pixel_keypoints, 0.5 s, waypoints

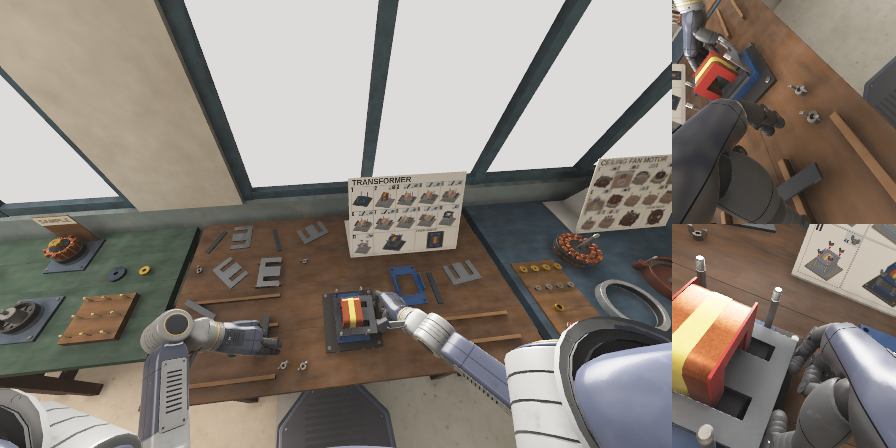R 123 284 706, -35 63 70, -7 -76 65, 23, tips 16 21 107, 17 73 108, 6 44 74, -10 40 66, -21 39 60. L -217 337 605, 0 56 83, -100 1 -1, 96, tips 15 12 123, 23 -106 124, 6 -106 125, -10 -40 66, -21 -39 60. Base. Camera 1540, 0 -65 -76

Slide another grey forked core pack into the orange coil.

R554610499t500500499i500500500m500500498r500499500l500500500 L403677500399685500439684500t500500500i499500501m500500500r500500500l500500500 B500500500
